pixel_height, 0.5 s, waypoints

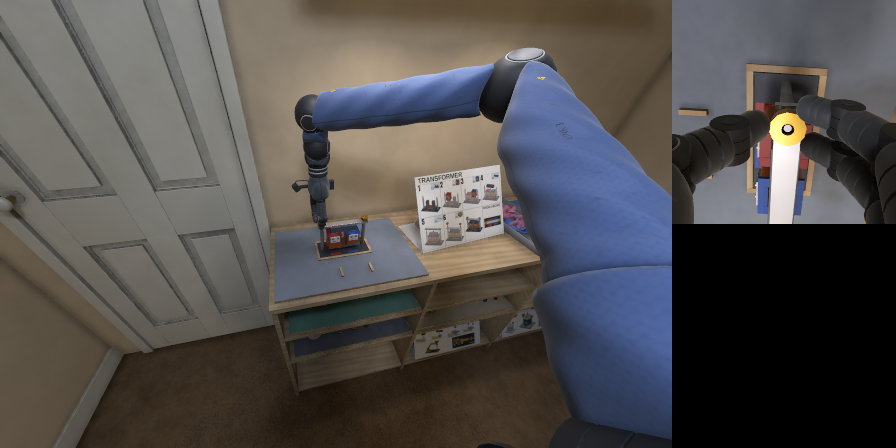R -56 465 657, 0 100 0, -21 0 98, 20, tips 0 -22 176, 15 18 177, -15 24 178. Camera 627, 0 59 81, 100 0 0

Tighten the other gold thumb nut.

R320219164500395500505t500497500i500506500m500501500
